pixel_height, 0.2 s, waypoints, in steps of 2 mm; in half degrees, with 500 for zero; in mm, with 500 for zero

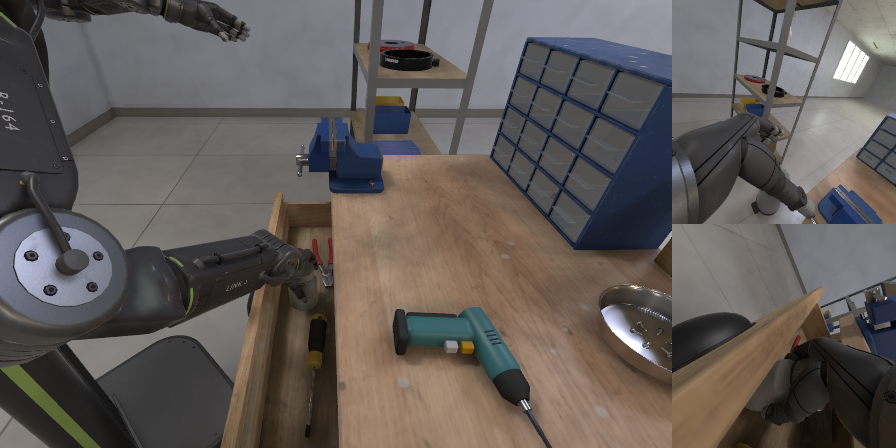R -63 516 482, 34 94 4, -13 0 99, 52, tips 12 7 105, 18 72 105, 4 72 105, -10 66 102, -23 68 92. L -225 106 861, 81 55 -21, -27 4 -96, 81, tips 13 10 103, 18 -89 104, 3 -89 105, -11 -90 102, -24 -88 86. Camera 1286, 1 59 80, 100 -1 0

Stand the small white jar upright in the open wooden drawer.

R302285385500500500499t500499500i500501501l500500500 L235032590500500500500
